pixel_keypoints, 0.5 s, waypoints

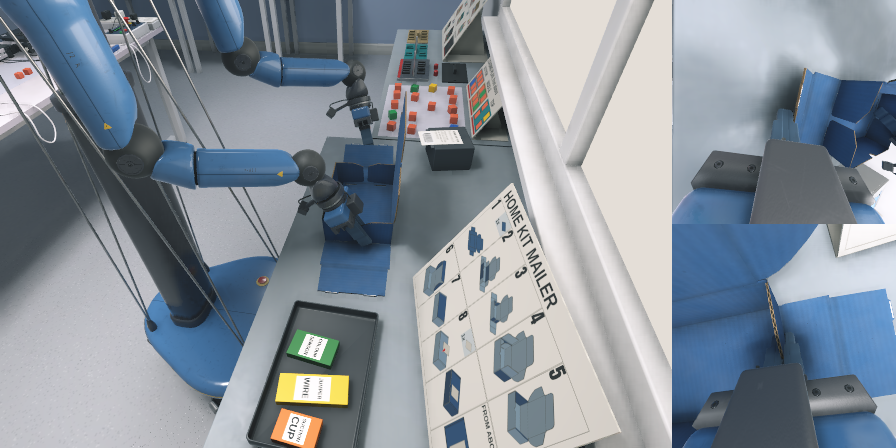R 67 32 934, 56 66 50, -15 67 -73, 7. L 101 -221 1199, 24 95 18, -14 22 -97, 0. Base. Camera 675, -4 -74 -67

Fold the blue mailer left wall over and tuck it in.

R499475510528522506527531512 L523332447531395465532392465 B500500499
